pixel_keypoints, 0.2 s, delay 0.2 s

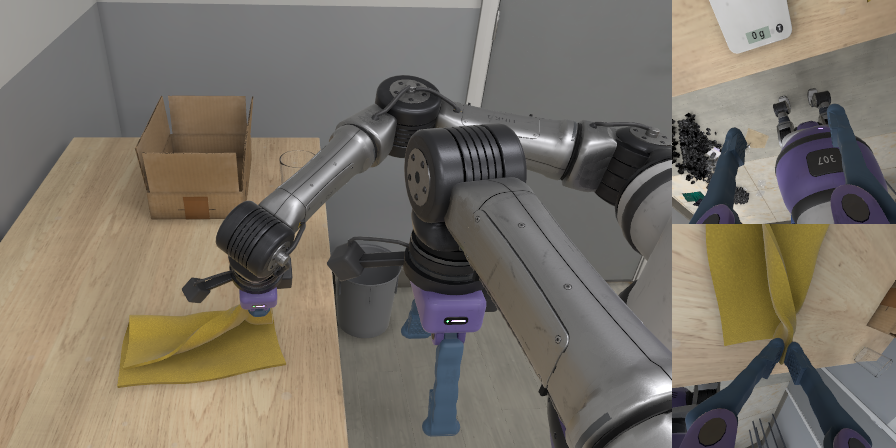R -114 115 867, -10 46 88, -11 -88 46, 3. L 86 136 545, -3 83 56, -6 -56 83, 100. Camera 1543, 3 -83 -56

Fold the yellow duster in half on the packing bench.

R427545531428604528428588526 L608565500
